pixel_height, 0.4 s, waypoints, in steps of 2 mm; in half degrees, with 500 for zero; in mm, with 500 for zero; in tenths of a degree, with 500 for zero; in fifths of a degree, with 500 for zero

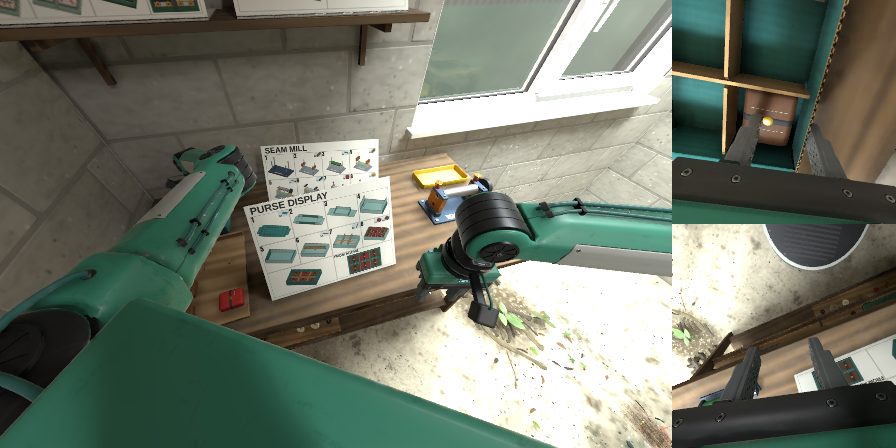R 201 431 189, 0 100 0, -100 0 -2, 52. L -489 632 651, 0 100 0, -29 0 96, 48. Base. Head 17 49. Camera 1534, 0 75 66, 100 0 0

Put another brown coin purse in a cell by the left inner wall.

R435294552500500500500 L211199465500500500500 B500500500 E501500
